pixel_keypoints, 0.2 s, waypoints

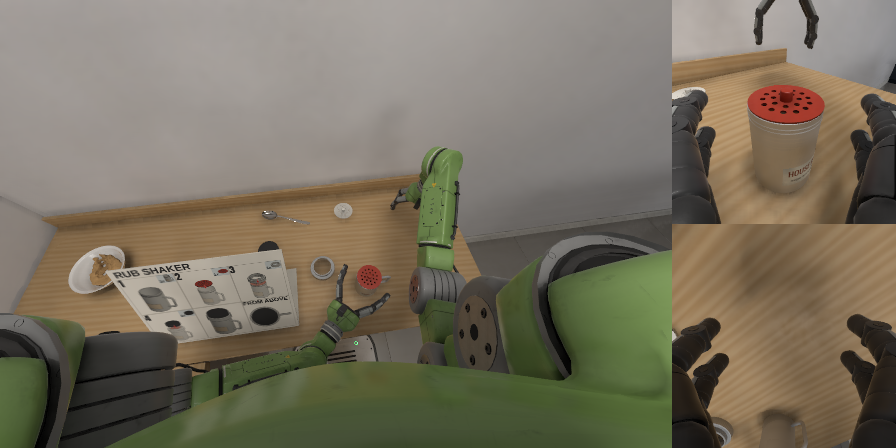R 264 -44 797, 1 40 91, 86 46 -22, 109, tips 18 -63 147, 18 62 147, -18 62 147, -18 -62 147. L 85 185 703, 59 -65 48, 81 50 -30, 126, tips 19 74 147, 18 -74 147, -18 -74 147, -18 74 147. Base. Head -8 60. Camera 800, 0 -50 -87

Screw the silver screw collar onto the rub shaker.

R572455500543472496581493503t500500500i500501500m500501500r500499500 L505637523548610522509568519t500500500i500500500m500501500r500500500 B500500500
